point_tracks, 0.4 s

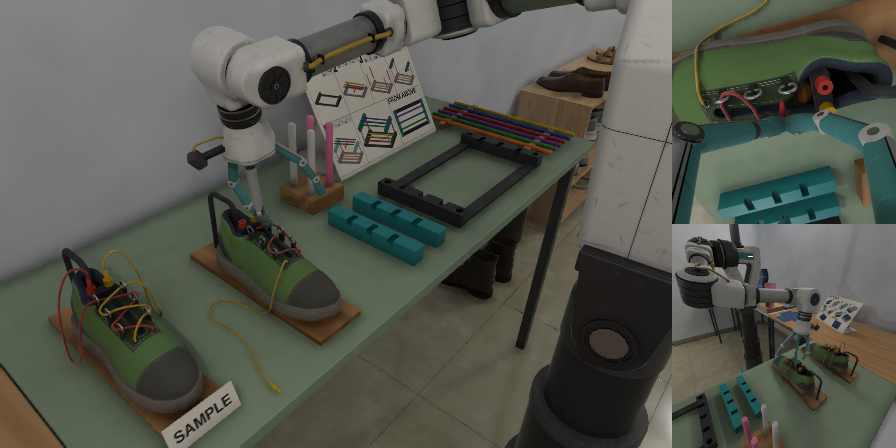R -114 -7 903, 10 71 70, -8 -69 71, 65, tips 0 -4 199, 5 2 199, -92 53 195. Camera 1419, 1 -84 -54
0: (252.9, 163.0, 0.819)
1: (267.0, 236.8, 0.873)
2: (267.7, 202.2, 0.934)
3: (0.000, -0.004, 0.199)
4: (0.005, 0.002, 0.199)
5: (-0.092, 0.053, 0.195)

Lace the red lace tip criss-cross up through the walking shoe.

0: (249.4, 163.7, 0.821)
1: (263.6, 237.1, 0.875)
2: (264.4, 202.8, 0.935)
3: (0.000, 0.002, 0.197)
4: (-0.002, -0.006, 0.195)
5: (-0.093, 0.053, 0.195)
